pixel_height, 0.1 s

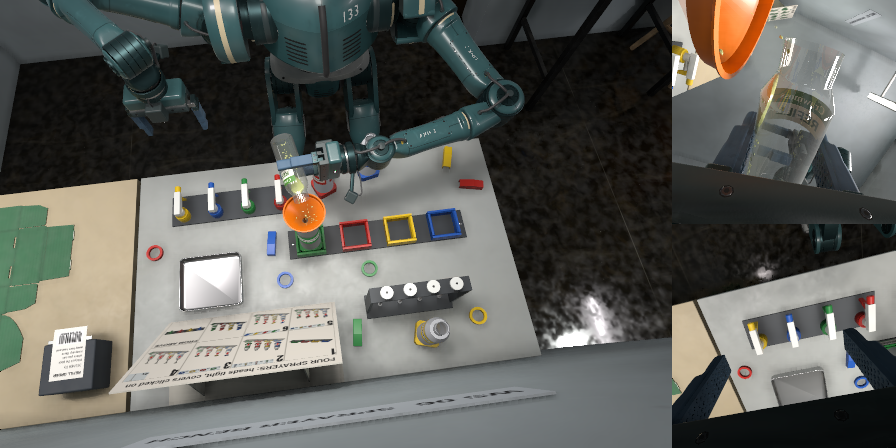R -361 735 498, 0 100 0, 99 0 13, 110. L -122 751 397, -98 -2 -20, 5 -99 -16, 49. Base. Camera 1021, -1 94 34, 100 1 0

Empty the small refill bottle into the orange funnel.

L283169271500500500492 B500500500
